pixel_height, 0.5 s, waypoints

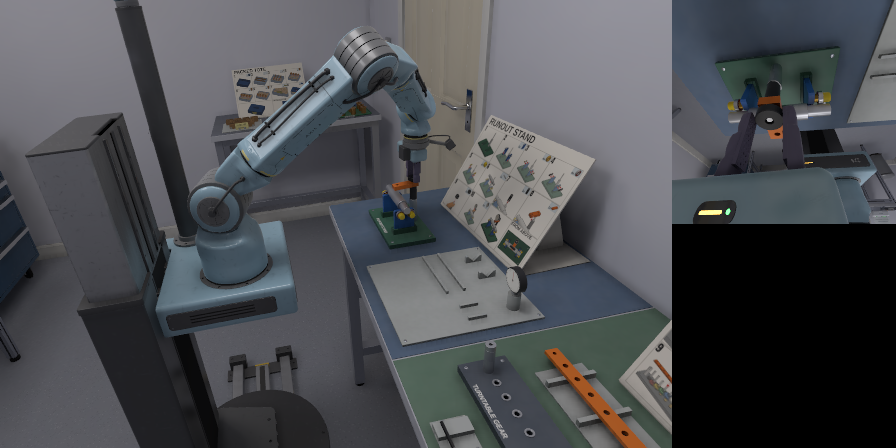R 180 463 1124, 0 100 0, 28 0 -96, 32. Base. Camera 611, -4 46 89, 100 8 0

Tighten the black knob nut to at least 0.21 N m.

R409177147500609500483 B500500500
